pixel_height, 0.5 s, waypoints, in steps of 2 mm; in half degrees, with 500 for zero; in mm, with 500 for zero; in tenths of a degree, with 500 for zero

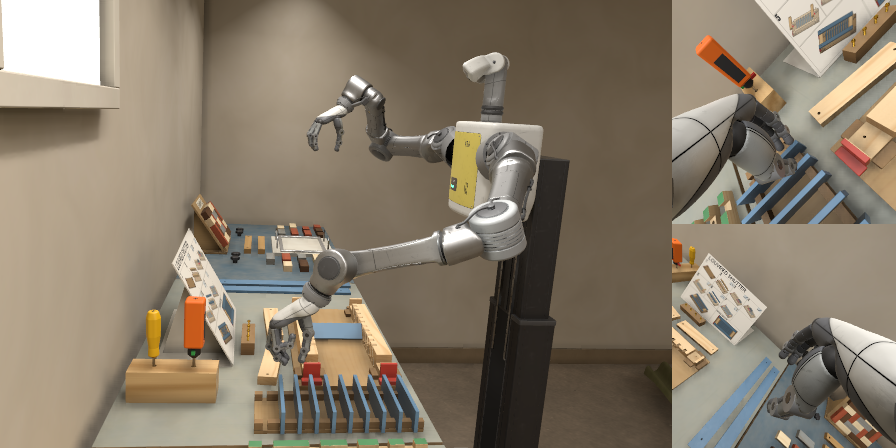R -26 109 2001, 0 100 -1, -94 0 -34, 62, tips 12 12 134, 25 90 136, 6 89 136, -11 90 131. L -61 530 1200, 12 99 -2, 99 -12 -11, 20, tips 16 -32 134, 26 -68 135, 7 -68 135, -11 -44 72. Base. Camera 1475, 1 18 98, 100 -6 0

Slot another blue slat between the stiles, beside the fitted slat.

R325146683500500500501t500500500i500500500r500500500 L282378463501473514501t500500500r500500500 B500500500
